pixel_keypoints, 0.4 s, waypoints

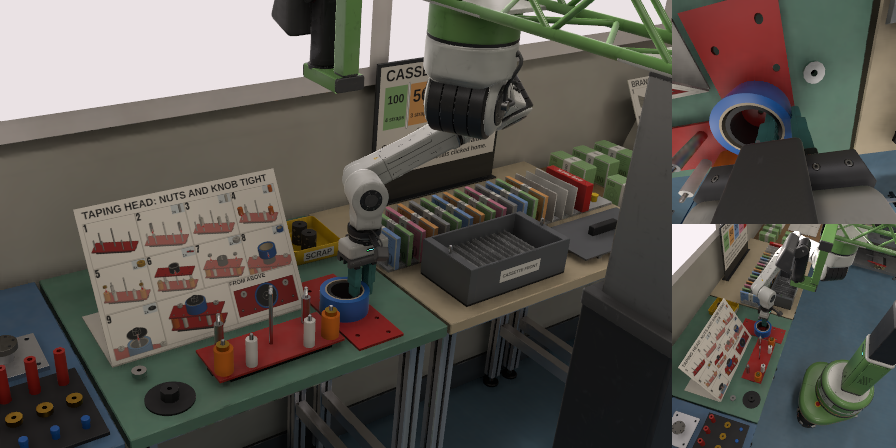R 52 137 1686, -4 89 45, 85 -21 49, 22. Base. Camera 931, 4 -89 -46

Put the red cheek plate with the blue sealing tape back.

R527514497519590500528586494 B500500500
